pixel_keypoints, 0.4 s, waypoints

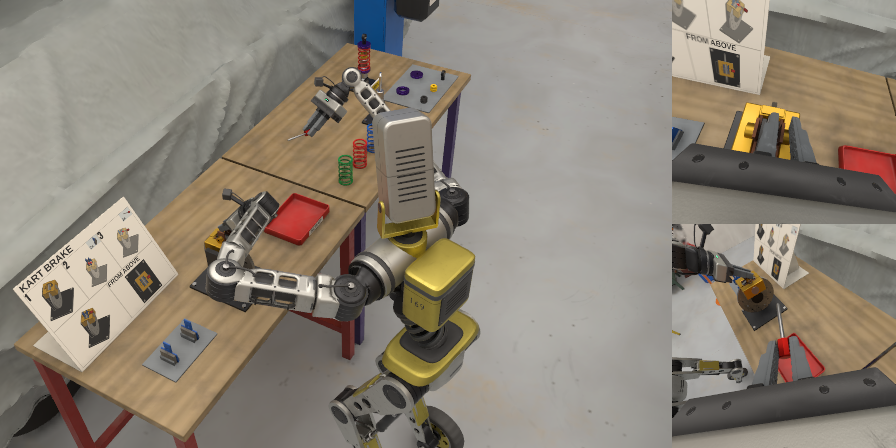R -83 -291 2175, -63 77 9, -58 -55 61, 17. L -323 3 2037, -63 25 73, 49 -59 64, 16. Base. Camera 1597, -2 -74 -68

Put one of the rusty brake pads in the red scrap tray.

R497314500475362502470357498 L411484500391497497387503502
